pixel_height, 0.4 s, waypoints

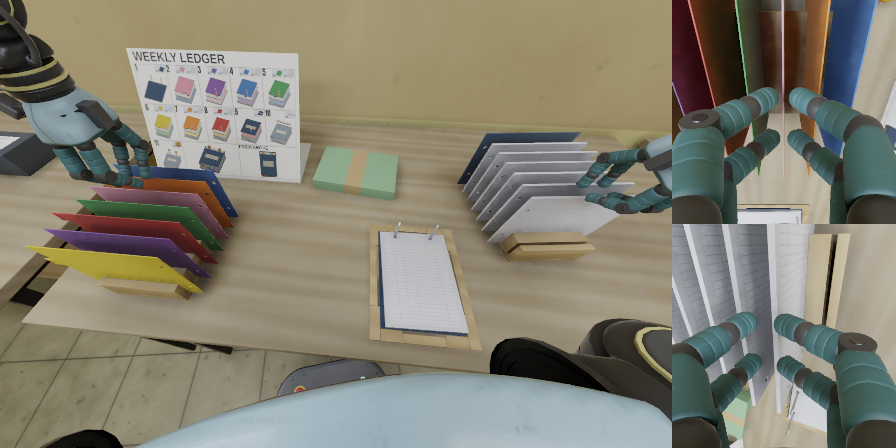R 452 276 263, -1 95 31, 2 31 -95, 12, tips 19 -27 131, 19 1 127, -19 2 127, -19 -27 131. L -352 258 292, 0 100 0, 11 0 99, 7, tips 19 11 131, 19 -12 131, -19 -11 131, -19 11 131. Base. Camera 447, 0 80 59, 100 0 0

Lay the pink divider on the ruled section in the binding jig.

R603195171500500500501i500500500m500500500r500500500 L142191152500499500501t500500500i500500500m500500500r500500500
